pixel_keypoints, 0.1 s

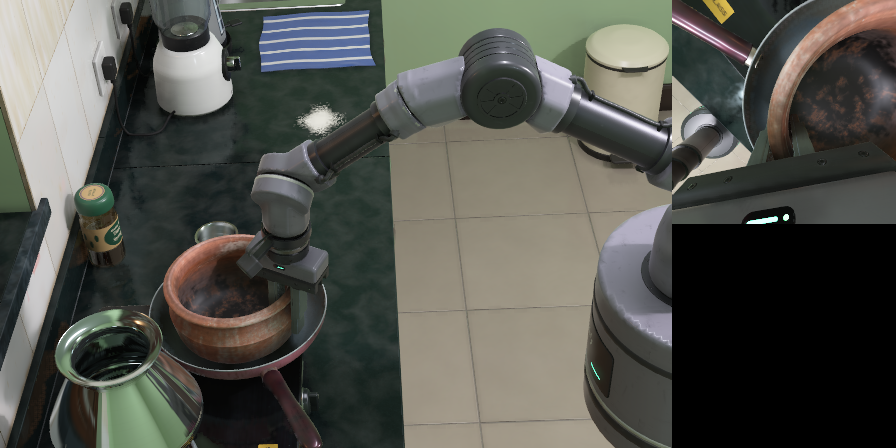R -71 144 1665, -1 75 66, -91 -28 31, 20. Camera 1345, -6 -77 -63

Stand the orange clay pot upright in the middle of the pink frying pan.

R450557502471654499434635503
